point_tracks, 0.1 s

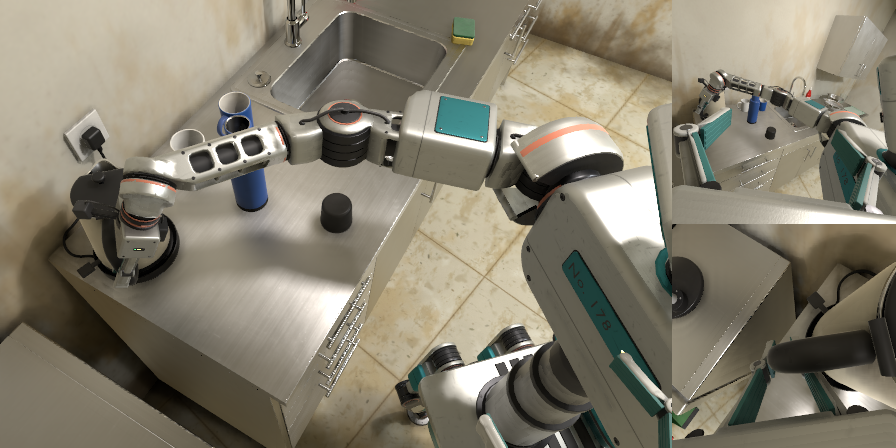R -413 95 976, -45 61 65, -30 -79 53, 22. L 212 161 500, -36 -70 61, 93 -33 18, 144. Camera 990, 2 -55 -84
0: (132.2, 235.3, 0.897)
1: (121.3, 281.8, 0.964)
2: (119.6, 263.2, 0.987)
10: (638.6, 514.7, 0.427)
11: (618.7, 355.6, 0.515)
12: (476.7, 419.2, 0.486)

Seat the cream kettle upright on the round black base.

0: (132.8, 236.9, 0.898)
1: (121.5, 276.9, 0.973)
2: (120.5, 268.0, 0.983)
10: (638.8, 514.8, 0.426)
11: (618.9, 355.6, 0.515)
12: (476.8, 419.2, 0.486)
